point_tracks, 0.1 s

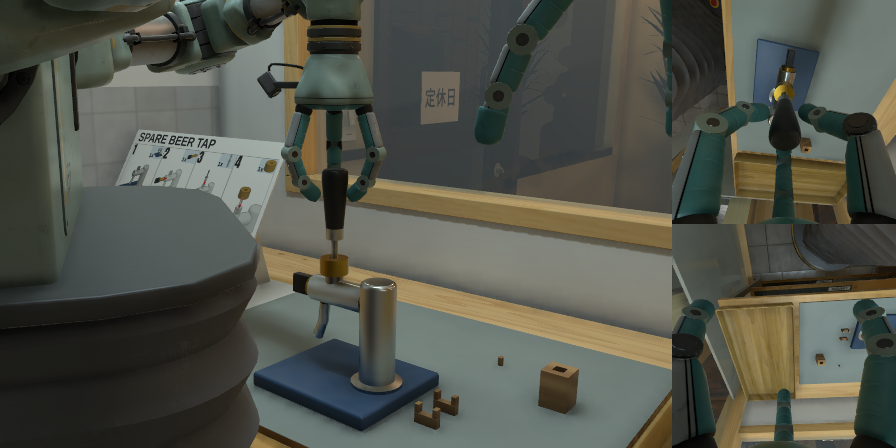R 173 -57 398, -1 98 21, -29 -21 93, 142, tips 0 -82 147, 71 41 147, -71 41 147. L -2 -42 792, 0 98 21, 0 -21 98, 35, tips 0 26 146, 22 -13 146, -22 -13 146. Base. Camera 379, 1 -98 -21
0: (656.7, -98.6, 0.372)
1: (755.4, 137.5, 0.322)
2: (552.0, 116.2, 0.474)
3: (0.000, -0.082, 0.147)
4: (0.071, 0.041, 0.147)
5: (-0.071, 0.041, 0.147)
10: (333.1, 79.6, 0.767)
11: (333.0, 182.4, 0.819)
12: (332.7, 190.1, 0.765)
13: (0.000, 0.026, 0.146)
14: (0.022, -0.013, 0.146)
15: (-0.022, -0.013, 0.146)
base: (0.000, 0.000, 0.000)

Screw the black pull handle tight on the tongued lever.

0: (656.3, -98.7, 0.372)
1: (755.0, 137.3, 0.322)
2: (551.7, 116.1, 0.474)
10: (333.1, 80.0, 0.767)
11: (320.6, 183.1, 0.816)
12: (345.7, 189.9, 0.769)
14: (0.022, -0.012, 0.146)
